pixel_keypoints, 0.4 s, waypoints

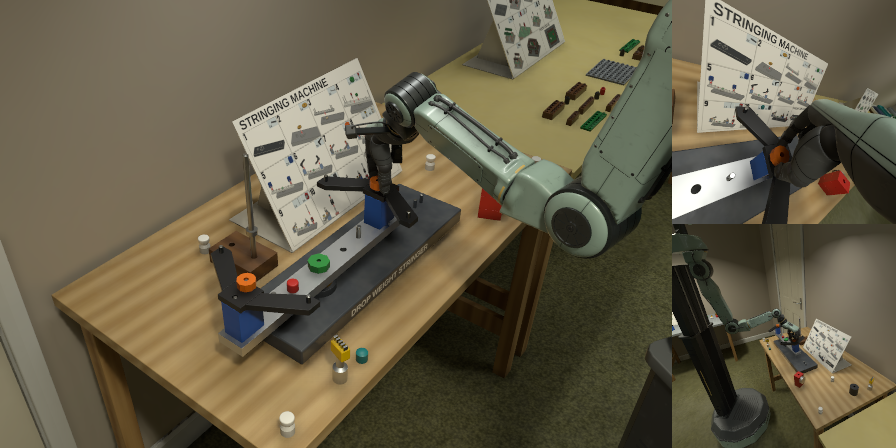R 85 -87 1311, 0 80 60, -15 -59 79, 12, tips 13 34 149, 25 77 151, 8 54 83, -13 51 74. Base. Camera 895, 1 -81 -59

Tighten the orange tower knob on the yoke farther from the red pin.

R544351499543440497540425501t508495500i494504500m500500499r500500499 B500500500
